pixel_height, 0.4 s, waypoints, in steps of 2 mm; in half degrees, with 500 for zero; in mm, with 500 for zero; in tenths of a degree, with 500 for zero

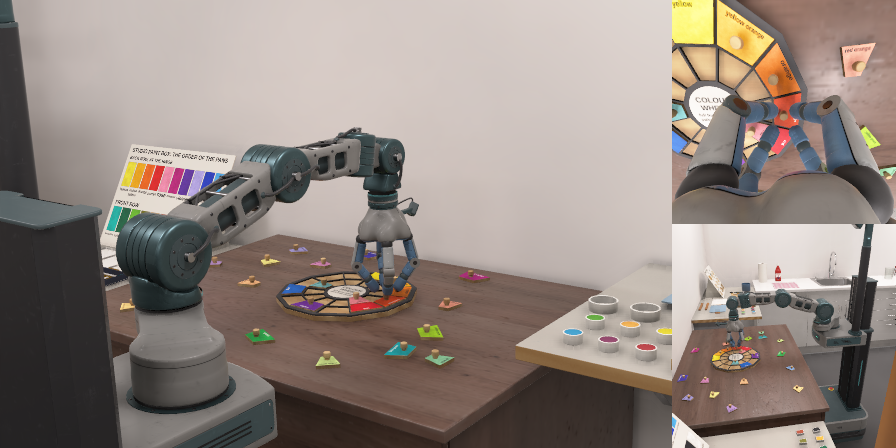R 73 605 1886, 0 100 0, 6 0 -100, 28, tips 0 -24 157, 23 0 157, 0 23 157, -23 0 157. Base. Camera 1508, -1 25 97, 100 5 0

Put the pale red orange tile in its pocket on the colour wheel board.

R394277458501435500510t500496501i505500501m500505501r494500500 B500500500
